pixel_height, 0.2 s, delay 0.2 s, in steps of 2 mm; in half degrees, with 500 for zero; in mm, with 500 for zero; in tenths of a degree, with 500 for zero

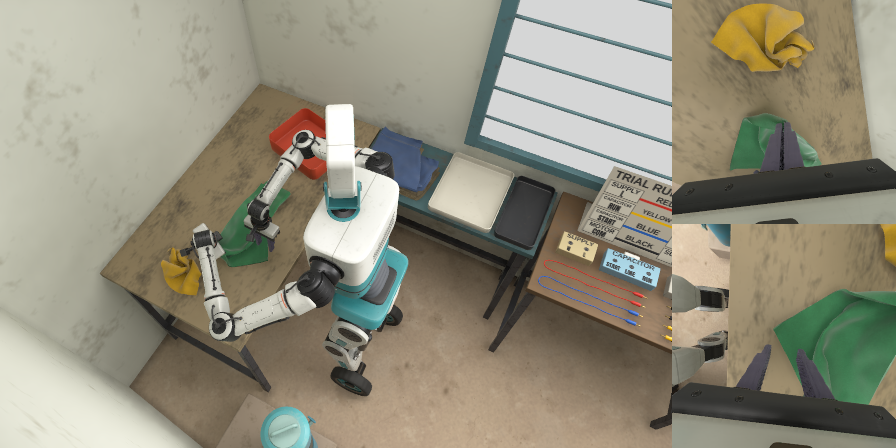R -351 1733 964, -7 100 1, -87 -6 49, 47. L -529 1661 934, -14 88 45, -57 -44 70, 3. Base. Camera 2596, -4 85 52, 100 4 0

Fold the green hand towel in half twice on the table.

R263254413501519497497 L214243467500500500497 B500500500
